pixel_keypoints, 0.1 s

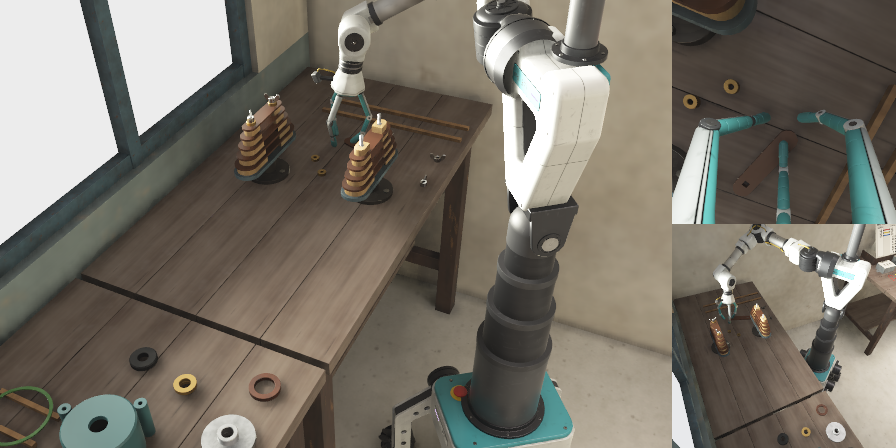R 14 -228 1928, -10 77 63, 56 -48 68, 48, tips 0 -30 199, 26 15 199, -27 14 199. Base. Camera 1051, -3 -78 -63

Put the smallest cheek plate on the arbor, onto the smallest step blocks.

R509313502496380500511363503t500500500i500500500m501505502 B500500500
